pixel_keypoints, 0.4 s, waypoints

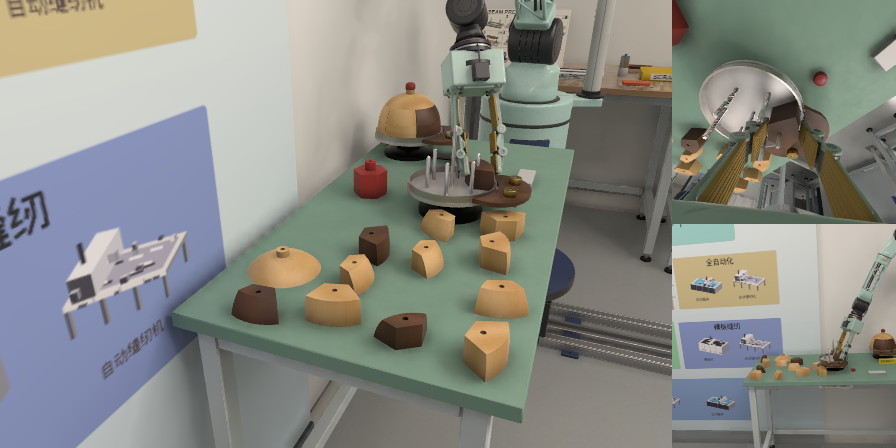R 313 -131 1207, 7 100 -6, 99 -6 8, 58. Base. Camera 512, -2 -90 -43

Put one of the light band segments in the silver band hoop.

R637324498623407498661404498 B500500500
